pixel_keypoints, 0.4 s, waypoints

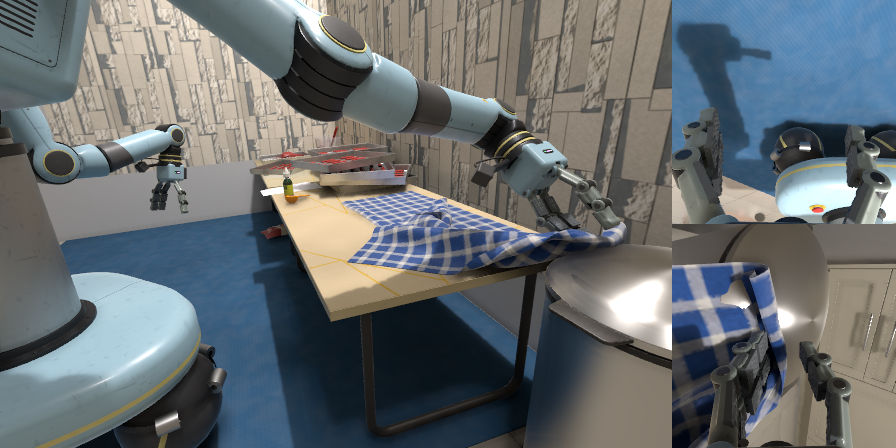R 342 10 445, 38 77 -52, 18 -61 -77, 31. L -511 -38 1043, -4 99 12, 88 9 -47, 104. Camera 582, -7 -94 -32

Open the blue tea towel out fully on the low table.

R706414463 L335422500
